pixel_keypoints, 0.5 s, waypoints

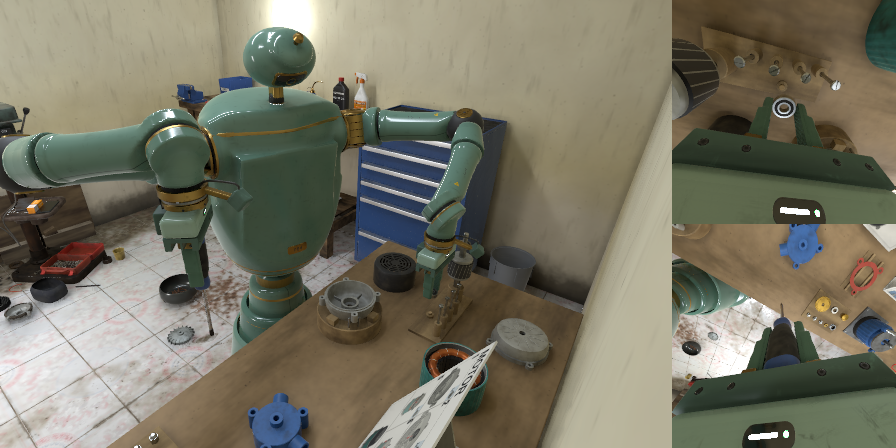R -219 76 627, -1 88 47, 10 47 -88, 29. L 232 158 954, -1 89 46, -62 36 -70, 31. Base. Camera 676, 1 -88 -47

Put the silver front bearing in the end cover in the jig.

R350468500365560493361581507 L535522473529590488535585463
